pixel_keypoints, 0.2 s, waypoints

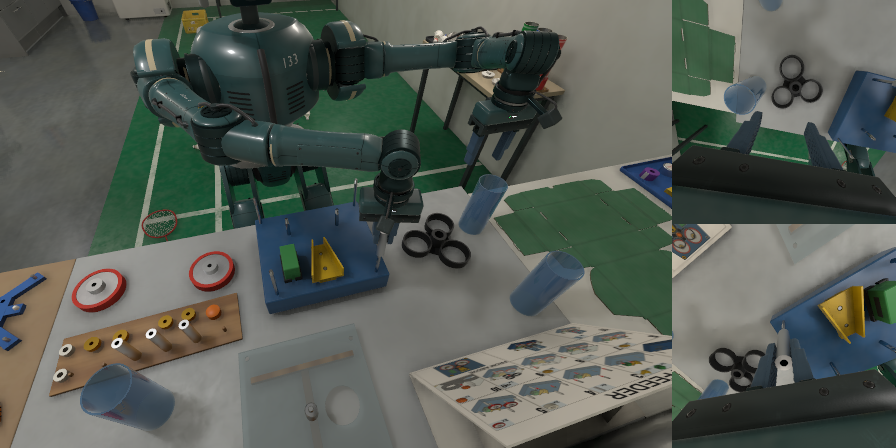R 99 27 633, -1 65 76, -100 -3 1, 19. L 325 -150 663, -1 65 76, -97 19 -18, 60. Base. Camera 693, 1 -65 -76

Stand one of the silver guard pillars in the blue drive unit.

R552466524549525522540526521 L670319500 B500500500
